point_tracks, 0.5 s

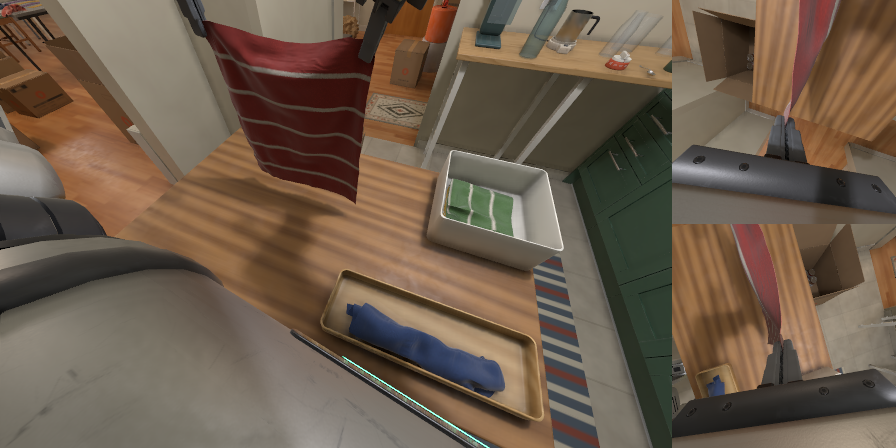R 49 -262 335, -22 25 94, 43 -84 32, 2. L -244 -356 402, -7 32 94, -39 86 -32, 2. Base. Head 29 54. Camera 1339, 0 -58 -81
0: (411.3, -71.6, 0.221)
1: (365.1, 52.3, 0.331)
2: (370.7, 43.7, 0.338)
10: (152.1, -82.9, 0.289)
11: (195.5, 28.3, 0.398)
12: (202.6, 21.3, 0.405)
base: (0.000, 0.000, 0.000)
head: (0.500, 0.948)

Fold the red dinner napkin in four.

0: (412.7, -58.7, 0.234)
1: (368.0, 56.7, 0.344)
2: (372.9, 49.0, 0.350)
10: (162.3, -72.1, 0.301)
11: (202.0, 32.4, 0.412)
12: (208.3, 26.1, 0.418)
